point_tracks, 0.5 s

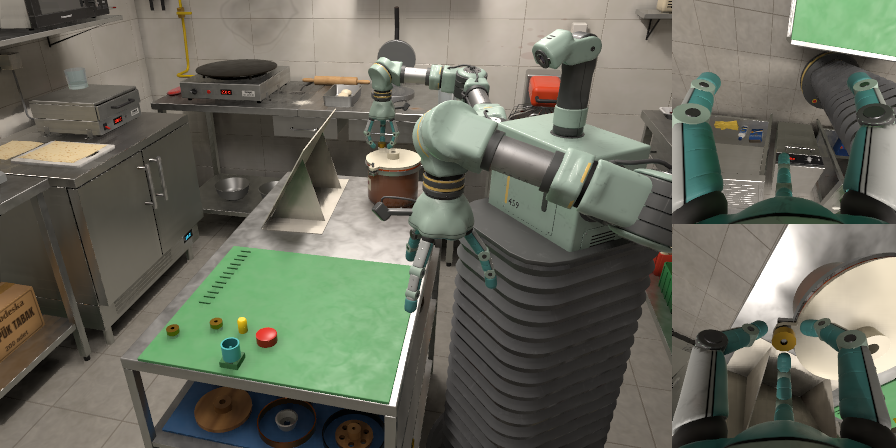R 156 -277 1858, 2 89 46, -14 46 -88, 44, tips 0 -30 146, 26 15 147, -26 15 147. L 160 85 857, 3 89 46, -39 -42 82, 142, tips 0 82 147, 71 -41 147, -71 -41 147. Base. Camera 779, -3 -89 -46
0: (381.3, 107.3, 1.802)
1: (381.4, 138.9, 1.886)
2: (380.1, 145.1, 1.829)
3: (0.000, -0.030, 0.146)
4: (0.026, 0.015, 0.147)
5: (-0.026, 0.015, 0.147)
10: (440.9, 208.8, 0.802)
11: (410.4, 253.5, 0.924)
12: (466.6, 305.0, 0.790)
13: (0.000, 0.082, 0.147)
14: (0.071, -0.041, 0.147)
15: (-0.071, -0.041, 0.147)
base: (0.000, 0.000, 0.000)

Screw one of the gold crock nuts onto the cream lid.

0: (381.6, 107.2, 1.802)
1: (372.3, 140.7, 1.870)
2: (389.9, 143.0, 1.845)
3: (0.000, -0.029, 0.146)
5: (-0.026, 0.016, 0.147)
10: (441.0, 208.9, 0.802)
11: (410.4, 253.5, 0.924)
12: (466.7, 305.1, 0.790)
